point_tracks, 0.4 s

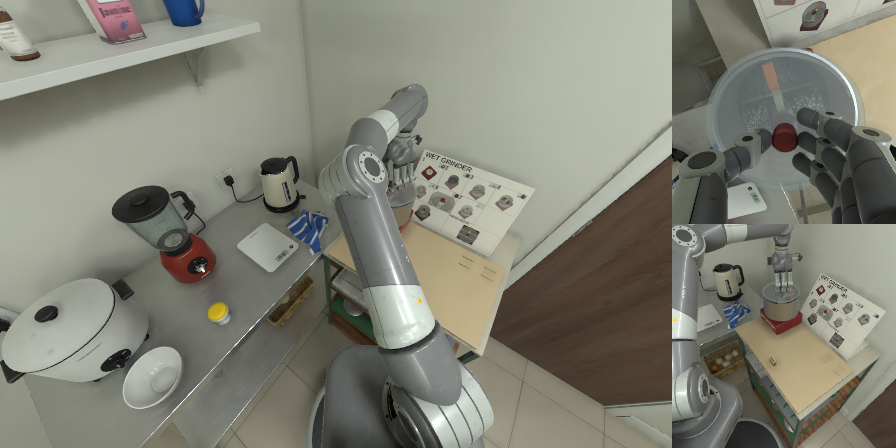R 203 -156 891, -1 66 75, 52 64 -56, 28, tips 0 -26 176, 30 23 178, 0 26 179, -30 22 178. Base. Camera 1745, 0 -64 -76
0: (396.6, 151.8, 0.801)
1: (386.0, 177.0, 0.904)
2: (394.4, 184.2, 0.878)
3: (0.000, -0.026, 0.176)
4: (0.030, 0.023, 0.178)
5: (0.000, 0.026, 0.179)
6: (-0.030, 0.022, 0.178)
base: (0.000, 0.000, 0.000)

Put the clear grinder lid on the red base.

0: (396.1, 154.3, 0.809)
1: (386.8, 179.9, 0.909)
2: (392.4, 184.8, 0.891)
3: (0.000, -0.024, 0.176)
4: (0.030, 0.022, 0.178)
5: (0.000, 0.023, 0.178)
base: (0.000, 0.000, -0.001)
